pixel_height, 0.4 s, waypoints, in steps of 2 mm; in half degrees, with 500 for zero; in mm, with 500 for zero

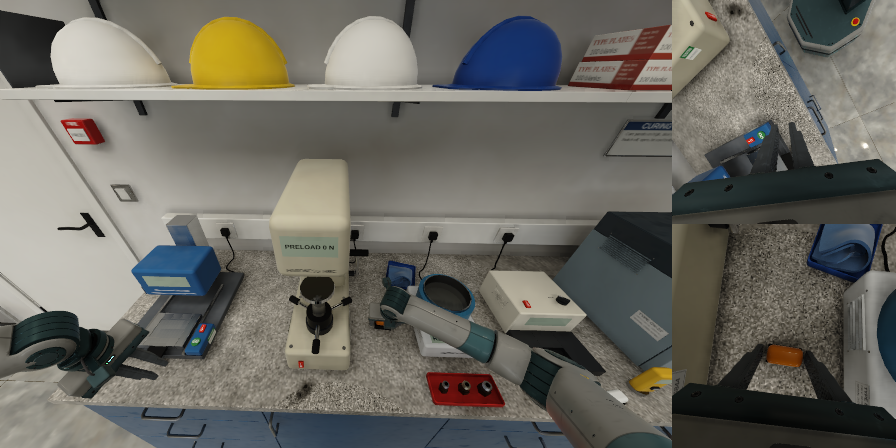R 177 777 483, 4 94 34, 99 0 -10, 76. L -450 617 260, 11 96 24, -39 26 -88, 19. Camera 1658, 0 56 83, 100 0 0

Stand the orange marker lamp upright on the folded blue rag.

R382322441500500500500 L155368521
